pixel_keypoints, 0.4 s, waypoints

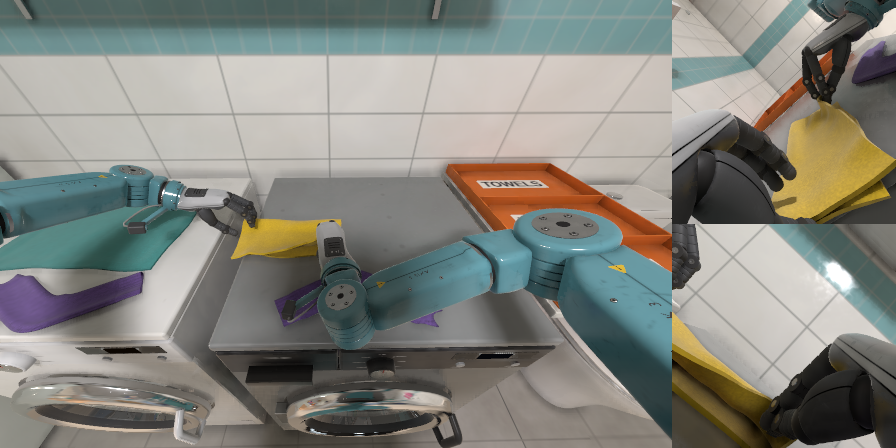R -21 44 505, -7 14 99, -7 -99 13, 0, tips 13 46 124, 21 44 124, 2 50 127. L -230 6 547, 46 63 63, -87 46 18, 37, tips 15 -21 124, 21 -73 126, 4 -73 125. Base. Head 0 40. Camera 391, 0 -76 -65

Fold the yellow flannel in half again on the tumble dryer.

R492521502490536500490519502t506533483i497481490m503484491 L371453539400511534419495535t500500500i500500500m500500500 B500500500 E501500
